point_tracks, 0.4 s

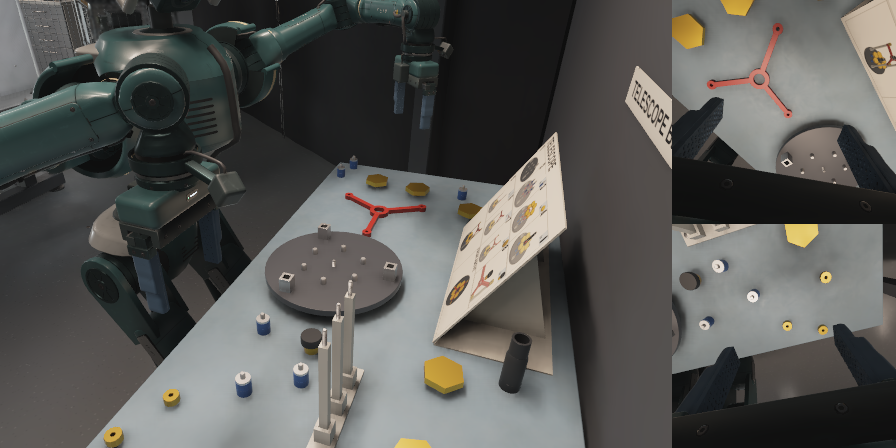R -170 58 542, -1 87 50, -36 46 -81, 90. L 168 -242 1056, -1 87 49, 36 47 -81, 110. Base. Camera 1382, 1 -87 -50
0: (169.2, 178.1, 0.483)
1: (213.6, 249.7, 0.587)
2: (153.9, 302.7, 0.497)
10: (415.6, 58.4, 0.996)
11: (425.2, 123.0, 1.003)
12: (396.9, 106.6, 1.108)
base: (0.000, 0.000, 0.000)

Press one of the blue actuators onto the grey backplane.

0: (202.3, 234.1, 0.549)
1: (228.5, 302.0, 0.630)
2: (199.2, 327.8, 0.586)
10: (415.7, 58.3, 0.996)
11: (425.3, 123.0, 1.002)
12: (396.9, 106.5, 1.108)
